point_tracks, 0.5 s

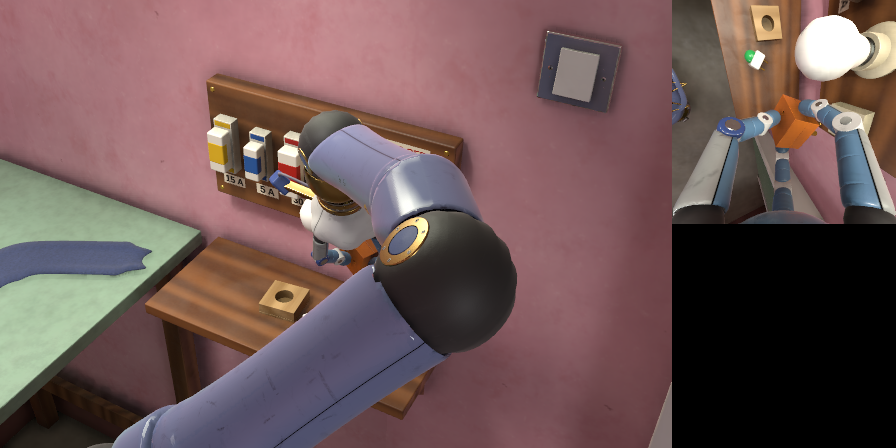R 23 35 1071, 10 46 88, 84 -51 17, 33, tips 0 -13 147, 28 11 149, -27 13 150. Camera 1672, 0 -80 -60
0: (344.4, 206.0, 0.965)
1: (335.5, 260.6, 1.067)
2: (369.5, 239.6, 1.076)
3: (0.000, -0.013, 0.147)
4: (0.028, 0.011, 0.149)
5: (-0.027, 0.013, 0.150)

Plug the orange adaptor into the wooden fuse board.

0: (371.2, 182.1, 0.985)
1: (374.6, 250.1, 1.072)
2: (389.6, 228.6, 1.088)
4: (0.016, 0.009, 0.147)
5: (-0.014, 0.010, 0.147)
